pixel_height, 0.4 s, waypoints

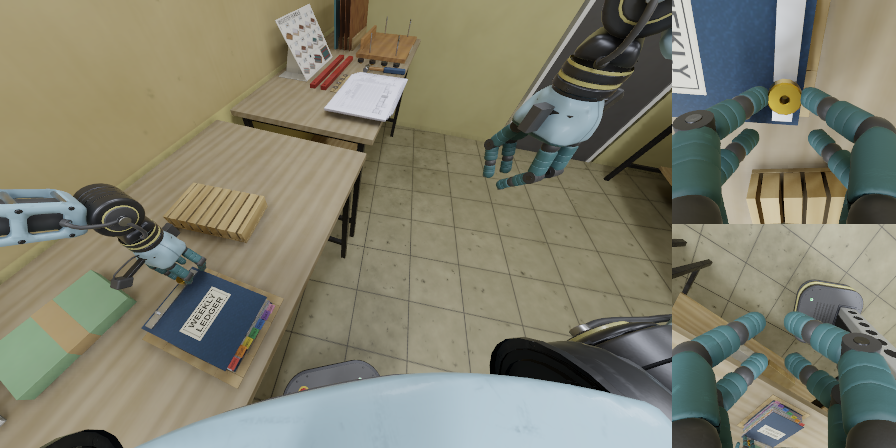R 290 254 288, 0 100 0, 34 0 -94, 12, tips 18 -21 131, 19 8 131, -19 8 131, -19 -21 131. L -354 490 226, 0 100 0, -96 0 29, 21, tips 19 19 131, 19 -18 132, -19 -28 131, -19 28 131. Base. Camera 570, 0 80 59, 100 0 0

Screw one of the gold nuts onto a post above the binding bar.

R508175316500500500501i500500500m500500500r500500500 L188272079501563500485t500493498i500509498m500500500r500500500 B500500500
